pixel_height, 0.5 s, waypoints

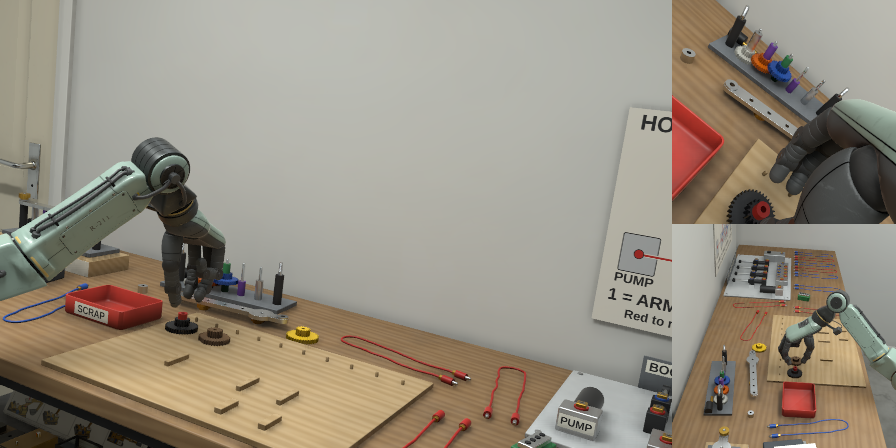R -218 364 1265, 0 100 1, 40 -1 92, 34, tips 19 30 148, 31 83 150, 8 83 150, -13 48 80. Base. Camera 439, 2 17 99, 99 -12 0

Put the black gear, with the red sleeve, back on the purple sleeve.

R182314036499499500500t500500500i500500500m500501500r500500500 B500500500
